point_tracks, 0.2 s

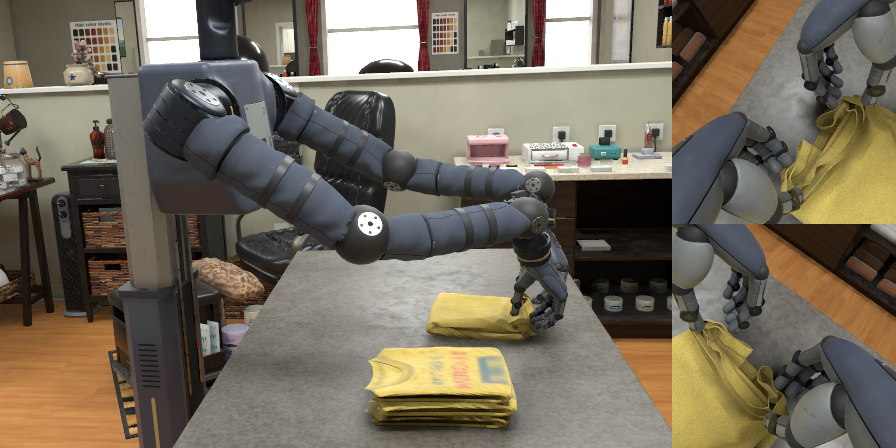R 363 169 1374, -34 82 47, 94 27 20, 25, tips 15 27 124, 21 67 125, 4 66 125, -13 66 121, -28 68 109. L 398 143 1482, -43 88 22, -67 -47 57, 24, tips 15 -27 124, 21 -66 125, 4 -66 125, -12 -66 122, -28 -67 110. Base. Camera 543, -4 -97 -23
0: (555.2, 262.0, 1.317)
1: (514.6, 308.8, 1.369)
2: (535.3, 314.5, 1.378)
3: (0.015, 0.027, 0.124)
4: (0.021, 0.067, 0.125)
5: (0.004, 0.066, 0.125)
6: (-0.013, 0.066, 0.121)
7: (-0.028, 0.068, 0.109)
10: (557.4, 241.5, 1.456)
11: (519.5, 286.6, 1.495)
12: (537.3, 297.9, 1.469)
13: (0.015, -0.027, 0.124)
14: (0.021, -0.066, 0.125)
15: (0.004, -0.066, 0.125)
16: (-0.012, -0.066, 0.122)
17: (-0.028, -0.067, 0.110)
base: (0.000, 0.000, 0.000)

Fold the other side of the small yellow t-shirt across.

0: (557.5, 255.2, 1.313)
1: (520.0, 304.7, 1.364)
2: (541.4, 309.4, 1.372)
3: (0.015, 0.027, 0.125)
4: (0.022, 0.066, 0.125)
6: (-0.013, 0.067, 0.121)
10: (559.9, 234.8, 1.452)
11: (525.2, 282.6, 1.489)
12: (543.9, 292.8, 1.462)
14: (0.021, -0.067, 0.125)
15: (0.004, -0.067, 0.125)
16: (-0.012, -0.067, 0.122)
17: (-0.028, -0.068, 0.109)
